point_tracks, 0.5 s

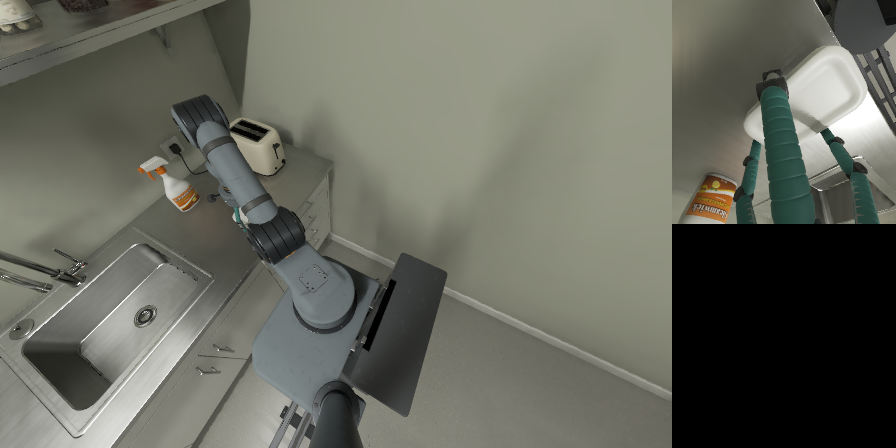R -374 -33 960, -6 50 86, 86 46 -21, 117. Base. Camera 847, 0 -54 -84
0: (238.9, 198.7, 0.857)
1: (235.3, 208.2, 0.974)
2: (260.3, 222.7, 0.946)
base: (0.000, 0.000, 0.000)

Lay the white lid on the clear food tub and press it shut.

0: (237.7, 196.5, 0.846)
1: (233.2, 205.8, 0.965)
2: (260.4, 221.6, 0.934)
